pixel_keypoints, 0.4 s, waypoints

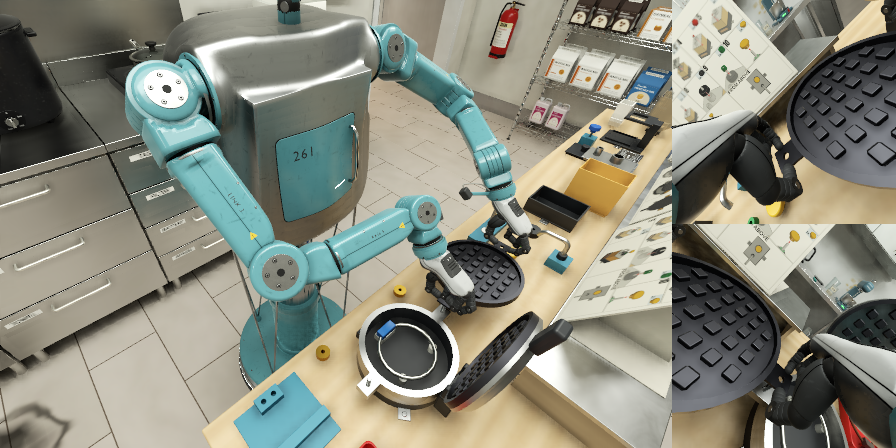R 230 171 715, -2 76 65, 67 49 -55, 14, tips 17 26 106, 17 66 107, 6 45 63. L 413 62 843, -2 75 66, -67 -50 54, 14, tips 17 -26 107, 17 -67 107, 6 -45 63. Base. Camera 1495, 4 -74 -67

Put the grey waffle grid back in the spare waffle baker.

R605584452587637453596646463t502518492i503485493m500500500 L670496459648549459656556467t503484492i503513494m500500500 B500500500
